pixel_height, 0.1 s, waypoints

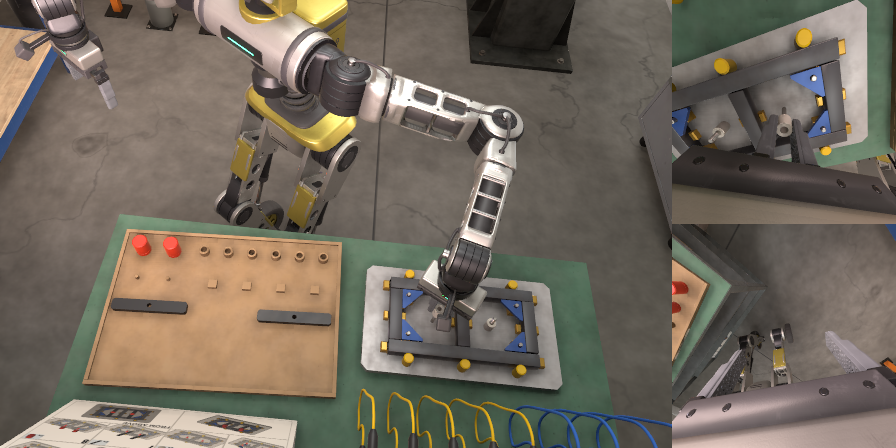R -461 806 804, 0 100 0, -75 0 66, 110. L 257 950 384, 0 100 0, -82 0 57, 18. Base. Camera 1032, 5 85 52, 100 -6 0

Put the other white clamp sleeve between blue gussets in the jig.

R093087226 L438310075500501500482 B500500500
